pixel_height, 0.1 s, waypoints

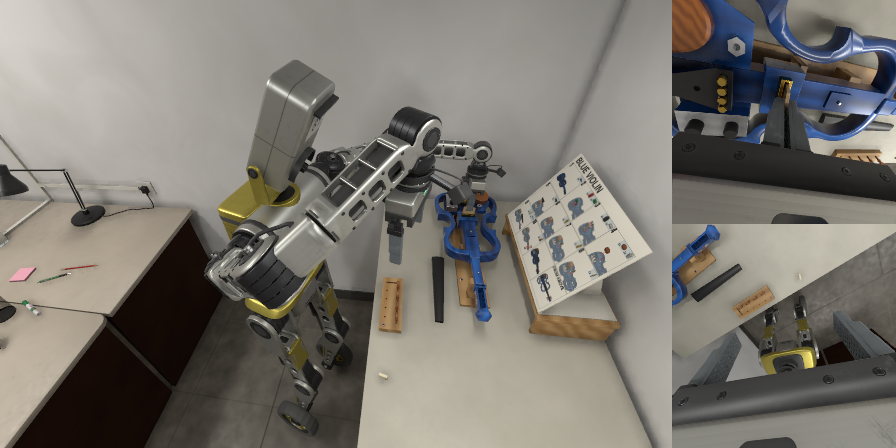R 95 436 449, 0 100 0, -47 0 -88, 110. L 422 796 947, -7 98 -19, -16 -20 -97, 3. Base. Camera 931, -6 66 75, 100 9 0

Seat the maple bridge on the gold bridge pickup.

R406235495 L469206132500500500497 B500500500
